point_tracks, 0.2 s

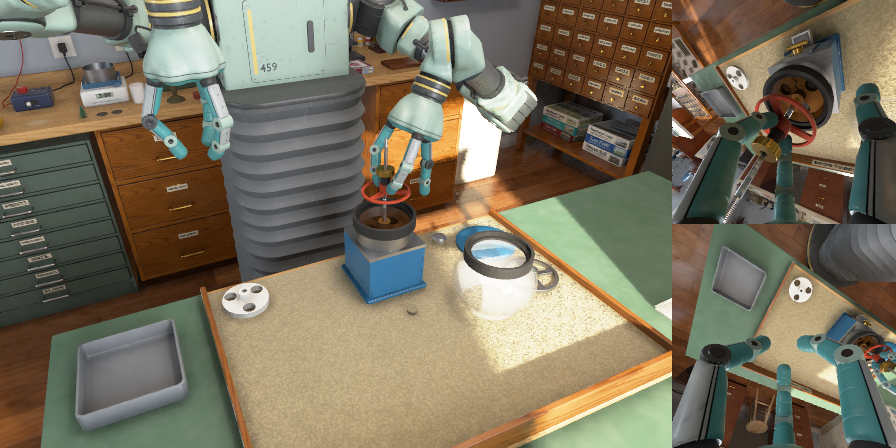R -178 -105 640, 3 84 55, 92 -23 31, 36, tips 0 -26 147, 22 13 147, -22 13 147. L 93 -72 832, -36 89 28, 76 11 65, 69, tips 0 91 143, 17 -7 149, -16 -8 149. Base. Camera 1393, -3 -84 -55
0: (181.2, 48.8, 0.575)
1: (178.0, 147.0, 0.632)
2: (220.8, 139.3, 0.649)
3: (0.000, -0.026, 0.147)
4: (0.022, 0.013, 0.147)
5: (-0.022, 0.013, 0.147)
10: (418.3, 114.1, 0.799)
11: (406.5, 185.2, 0.860)
12: (371.0, 176.6, 0.803)
13: (0.000, 0.091, 0.143)
14: (0.017, -0.007, 0.149)
15: (-0.016, -0.008, 0.149)
base: (0.000, 0.000, 0.000)

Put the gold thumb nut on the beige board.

0: (181.1, 48.8, 0.575)
1: (177.9, 147.1, 0.632)
2: (220.9, 139.3, 0.649)
4: (0.023, 0.013, 0.147)
5: (-0.023, 0.013, 0.147)
10: (414.6, 106.3, 0.786)
11: (404.4, 177.4, 0.848)
12: (373.4, 173.2, 0.802)
14: (0.010, -0.006, 0.147)
15: (-0.009, -0.005, 0.146)
